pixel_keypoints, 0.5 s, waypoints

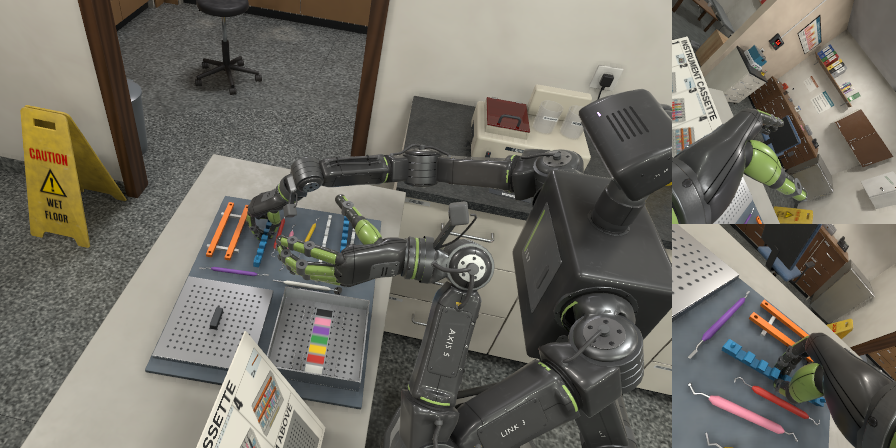R -181 25 1302, -5 73 69, -99 -13 7, 7, tips 15 35 124, 24 57 126, 7 58 125, -10 41 61, -21 40 55. L -31 -3 734, -73 -54 42, 68 -53 50, 96, tips 15 12 123, 21 -106 124, 4 -106 125, -13 -107 122, -28 -104 102. Base. Camera 1839, 9 -72 -69

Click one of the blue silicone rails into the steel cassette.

R425440466432497468424495467t502513496i499493498m500495498r500501495l500501497 L541567499 B500499500
